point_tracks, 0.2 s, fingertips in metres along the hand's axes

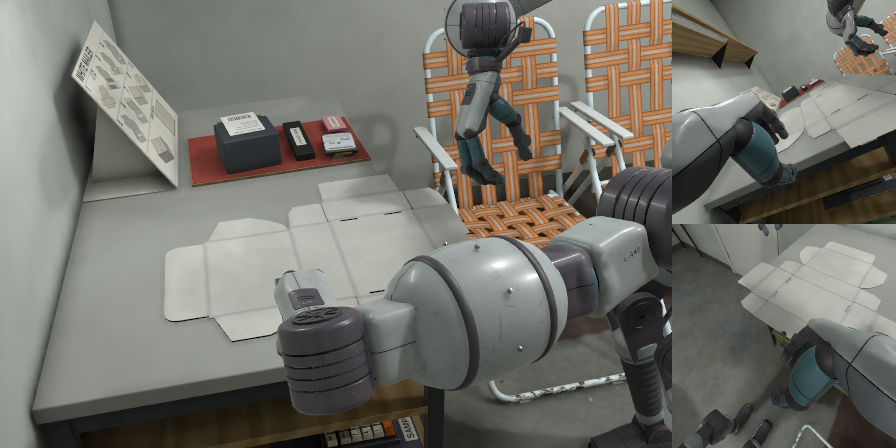R 312 -108 1297, 58 78 24, -76 62 -18, 50, tips 22 22 153, 30 93 154, 6 93 155. L -35 148 921, -7 54 84, 27 82 -51, 49, tips 22 -23 153, 30 -93 155, 6 -93 154. Base. Camera 1470, -6 -86 -50
0: (472.5, 108.7, 1.268)
1: (521.8, 151.3, 1.303)
2: (494.0, 174.9, 1.290)
3 thumb: (0.022, 0.022, 0.153)
4 index: (0.030, 0.093, 0.154)
5 middle: (0.006, 0.093, 0.155)
10: (311.4, 295.5, 0.821)
11: (314.3, 363.3, 0.904)
12: (300.7, 314.6, 0.939)
13 thumb: (0.022, -0.023, 0.153)
14 index: (0.030, -0.093, 0.155)
15 middle: (0.006, -0.093, 0.154)
base: (0.000, 0.000, 0.000)

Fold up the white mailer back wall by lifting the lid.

0: (478.7, 110.3, 1.247)
1: (527.2, 152.7, 1.289)
2: (499.2, 177.1, 1.276)
10: (311.3, 295.2, 0.821)
11: (314.1, 363.1, 0.903)
12: (300.5, 314.2, 0.939)
13 thumb: (0.022, -0.024, 0.153)
